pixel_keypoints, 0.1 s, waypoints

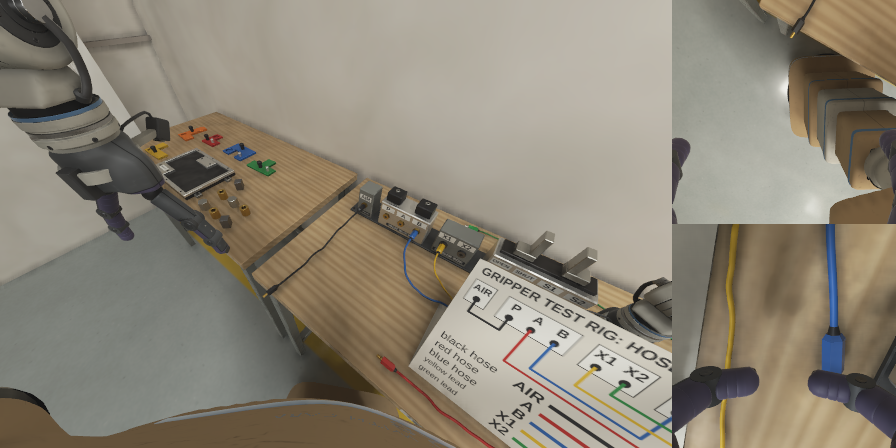R 543 284 512, 0 69 73, 42 -66 62, 29, tips 0 -23 130, 0 22 131. L -233 21 316, 0 68 73, 99 11 -10, 126, tips 0 75 146, 0 -74 147. Base. Camera 1452, 0 -68 -73

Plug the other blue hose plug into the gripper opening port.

R781653507736694510731667502i500499499 L273408505383529502290511503 B500500500
